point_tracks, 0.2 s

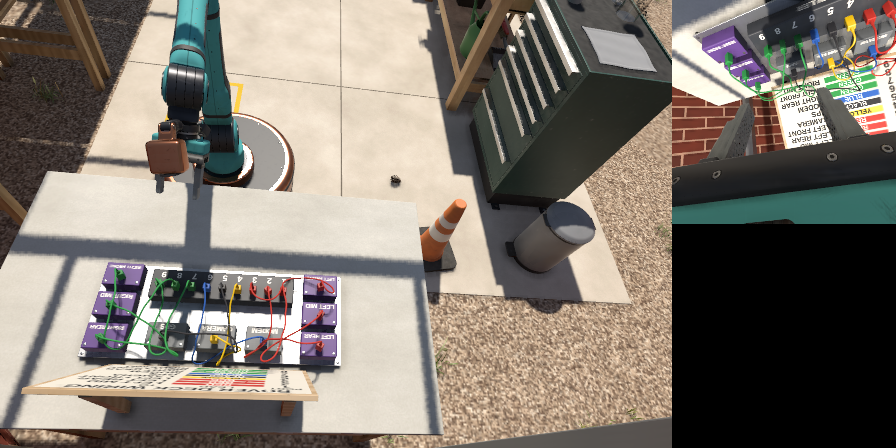R -355 -75 908, -19 93 30, 98 18 6, 70. Camera 1889, 14 -51 -85
0: (181.0, 136.3, 0.872)
1: (157.1, 185.9, 0.906)
2: (197.2, 193.2, 0.911)

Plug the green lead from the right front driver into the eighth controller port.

done
